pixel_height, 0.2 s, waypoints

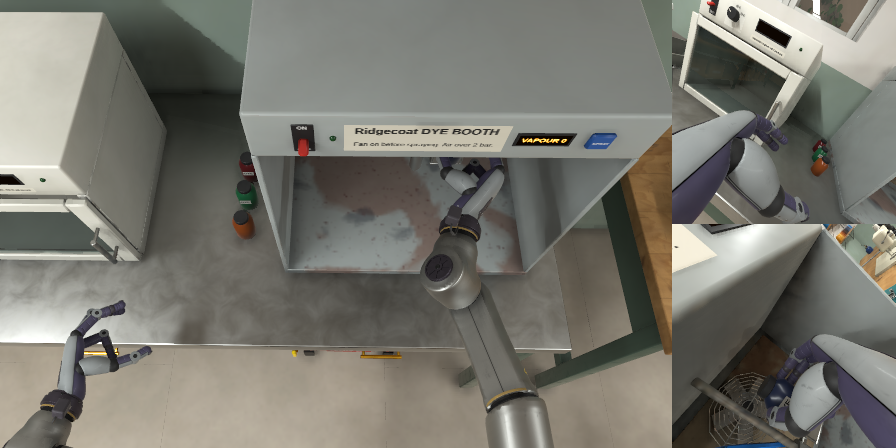R 203 733 498, -34 5 94, 94 0 34, 40, tips 17 22 137, 25 78 138, 5 78 138, -11 27 71. L -396 942 221, 71 42 56, 61 1 -79, 85, tips 16 0 137, 27 -102 138, 5 -102 138, -11 -31 88. Camera 1123, -1 91 42, 100 1 0

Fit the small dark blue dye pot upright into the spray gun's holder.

R457129388501500500485t503534489i498481495m500481493r500500501 L129329181500500500501t500501500i500500500m500500500r500500500
